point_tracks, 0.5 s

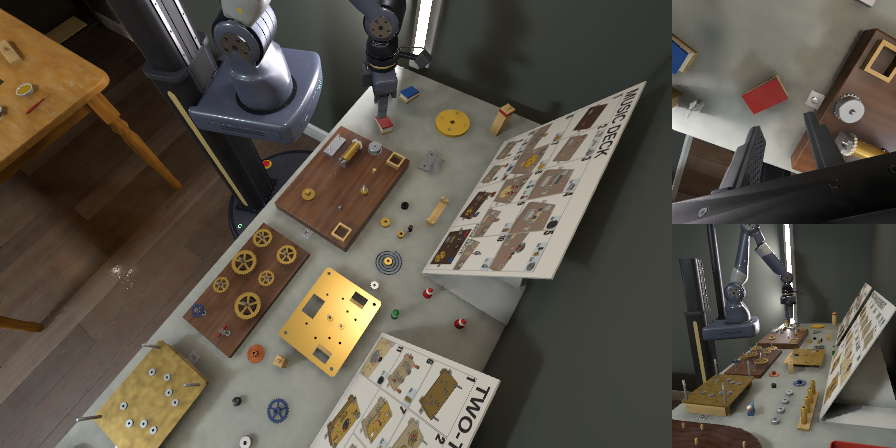R 108 -288 813, 8 43 90, 10 89 -44, 41. Base. Camera 720, -8 -42 -90
0: (381.4, 62.3, 0.706)
1: (377.2, 96.0, 0.827)
2: (381.3, 114.3, 0.800)
base: (0.000, 0.000, 0.000)

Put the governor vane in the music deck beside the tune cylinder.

0: (386.8, 32.9, 0.748)
1: (375.6, 71.1, 0.867)
2: (392.9, 82.5, 0.845)
